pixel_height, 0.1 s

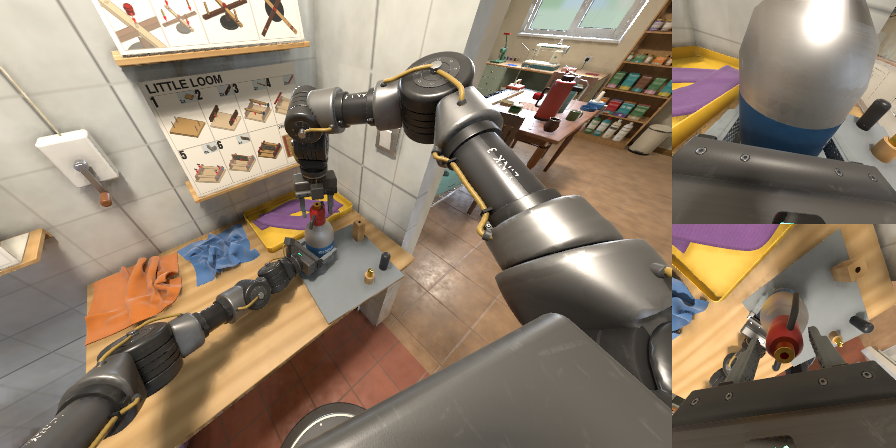R -56 441 499, 0 100 0, 98 0 21, 66. L -47 604 509, 64 17 75, 76 0 -65, 92. Base. Head -22 45. Camera 668, 0 70 71, 100 0 0

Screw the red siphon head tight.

R316205248500481500500 L321243064500500500488 B500500500 E499500
